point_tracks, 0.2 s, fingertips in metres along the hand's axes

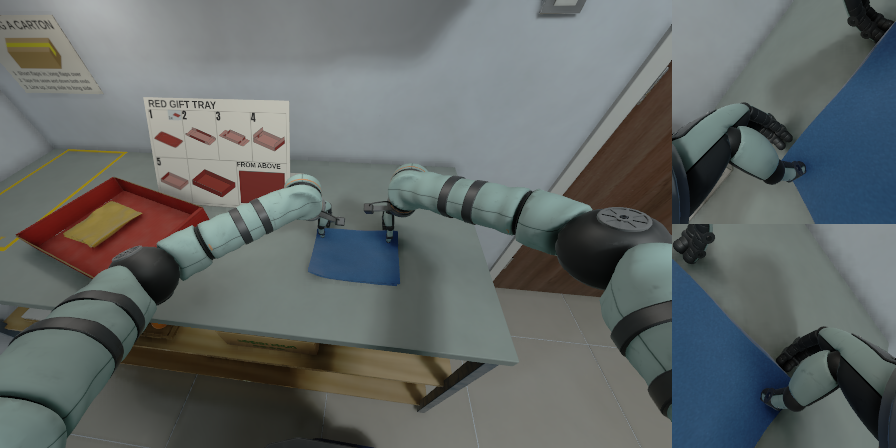R 136 25 677, -1 85 53, 6 -53 85, 34, tips 13 16 104, 18 63 105, 3 63 105. L -31 13 697, 1 73 68, -20 67 -72, 27, tips 13 -19 105, 18 -60 105, 3 -59 105. Base. Head 8 36. Camera 1313, -3 -68 -73
0: (392.3, 191.0, 0.614)
1: (387.7, 238.5, 0.654)
2: (385.5, 227.0, 0.700)
3 thumb: (0.013, 0.016, 0.104)
4 index: (0.018, 0.063, 0.105)
5 middle: (0.003, 0.063, 0.105)
10: (321.2, 191.8, 0.616)
11: (321.3, 233.9, 0.680)
12: (325.4, 222.0, 0.714)
13 thumb: (0.013, -0.019, 0.105)
14 index: (0.018, -0.060, 0.105)
15 middle: (0.003, -0.059, 0.105)
base: (0.000, 0.000, 0.000)
head: (0.138, 0.629)

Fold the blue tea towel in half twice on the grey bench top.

0: (392.3, 191.4, 0.614)
1: (387.7, 238.9, 0.654)
2: (385.5, 227.3, 0.700)
10: (321.2, 191.9, 0.616)
11: (321.3, 234.0, 0.681)
12: (325.4, 222.1, 0.715)
15 middle: (0.003, -0.060, 0.105)
